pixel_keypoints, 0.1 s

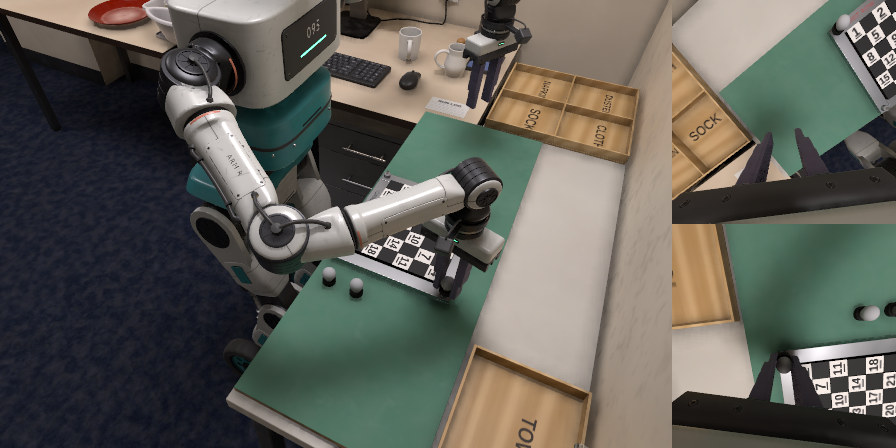R 210 117 905, 1 69 73, -73 -49 47, 26. L 352 -307 1183, 1 69 72, -83 40 -38, 40. Base. Camera 788, -1 -69 -72

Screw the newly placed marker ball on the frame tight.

R621529500623604496597578504 B500500500
